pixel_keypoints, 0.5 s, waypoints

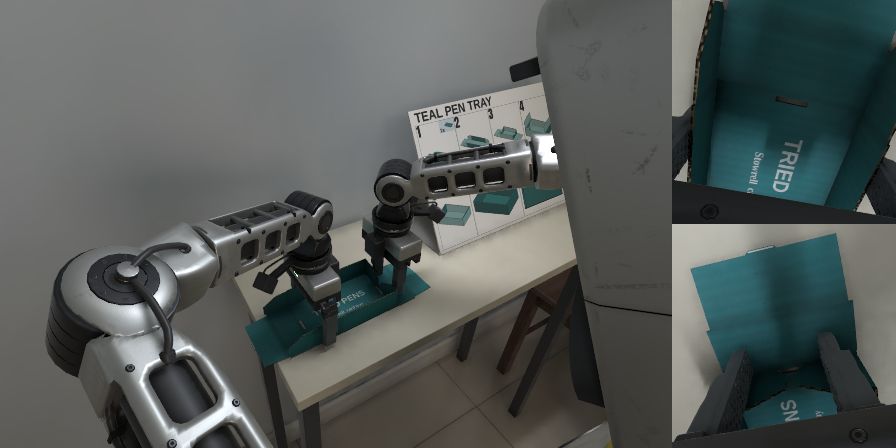R 97 105 736, 1 82 58, 51 49 -70, 50. L -39 158 674, 1 82 58, -51 -49 71, 103. Base. Camera 529, -1 -82 -58

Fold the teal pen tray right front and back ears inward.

R556503504532551531573611473 L472559503461604500493672506 B500500500
